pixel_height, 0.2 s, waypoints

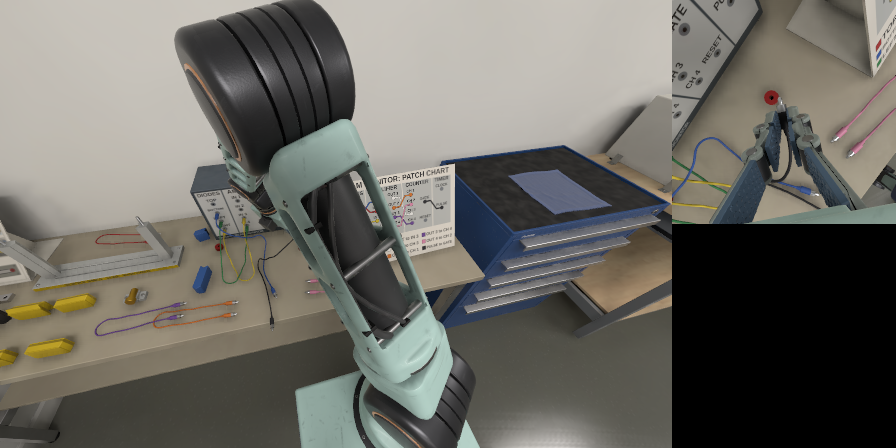R -127 555 500, 18 93 32, 88 0 -48, 11. Base. Head -14 46. Camera 706, 0 72 70, 100 0 0

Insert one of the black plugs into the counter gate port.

R299218162502444501489 B500500500 E500496
